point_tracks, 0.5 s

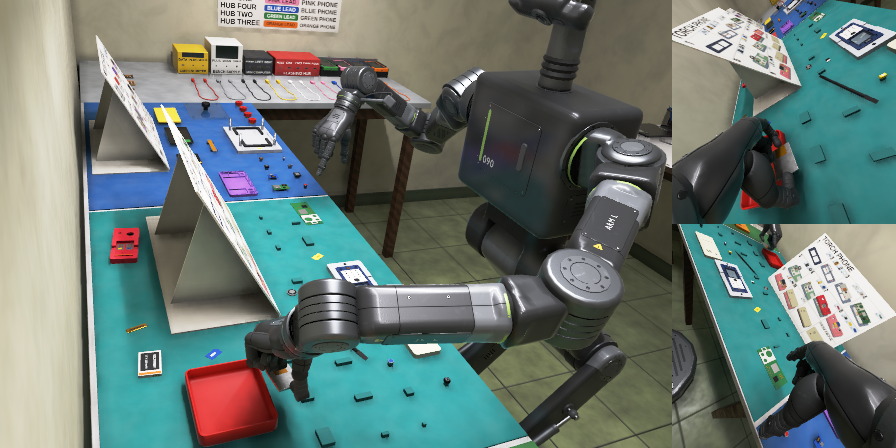R -10 -147 1391, -12 87 47, -53 34 -78, 71, tips 16 -11 123, 15 105 124, 6 43 75, -10 40 66, -22 39 60. L -75 225 805, -11 88 47, 54 45 -71, 25, tips 16 -19 106, 16 -74 107, 6 -43 68, -10 -42 61, -22 -41 55. Base. Camera 634, 12 -88 -47
0: (337.1, 117.7, 1.335)
1: (340.5, 159.4, 1.426)
2: (321.2, 168.8, 1.356)
3: (0.016, -0.011, 0.123)
4: (0.015, 0.105, 0.124)
5: (0.006, 0.043, 0.075)
6: (-0.010, 0.040, 0.066)
7: (-0.022, 0.039, 0.060)
10: (289.4, 312.4, 0.748)
11: (290.7, 389.0, 0.789)
12: (275.9, 368.9, 0.820)
13: (0.016, -0.019, 0.106)
14: (0.016, -0.074, 0.107)
15: (0.006, -0.043, 0.068)
16: (-0.010, -0.042, 0.061)
17: (-0.022, -0.041, 0.055)
base: (0.000, 0.000, 0.000)

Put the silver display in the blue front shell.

0: (331.4, 124.9, 1.328)
1: (333.5, 168.2, 1.407)
2: (317.6, 174.1, 1.362)
3: (0.015, 0.010, 0.114)
4: (0.015, 0.086, 0.118)
6: (-0.010, 0.040, 0.067)
7: (-0.022, 0.038, 0.060)
10: (318.8, 289.7, 0.801)
11: (317.7, 362.4, 0.842)
12: (304.3, 345.2, 0.873)
13: (0.016, -0.020, 0.106)
14: (0.017, -0.072, 0.107)
15: (0.006, -0.043, 0.069)
16: (-0.011, -0.042, 0.061)
17: (-0.021, -0.041, 0.055)
